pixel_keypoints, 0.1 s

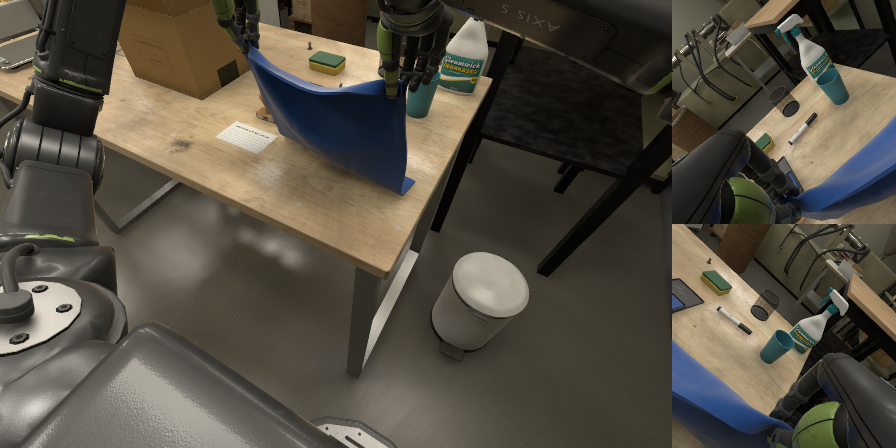R 82 -199 453, 4 53 85, 33 -81 49, 1, tips 14 35 125, 20 51 126, 3 51 126, -13 47 121, -27 49 109. L -145 -301 534, 9 54 84, -64 68 -36, 1, tips 14 -36 125, 21 -52 126, 3 -52 126, -13 -47 122, -28 -49 110. Camera 1343, 0 -63 -78

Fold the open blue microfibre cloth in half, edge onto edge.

R572136491556284497560274492t503519493i500488496m501494497r500500500l500500500 L384111493409223497416216493t503480493i499512496m501504498r500500500l500500500
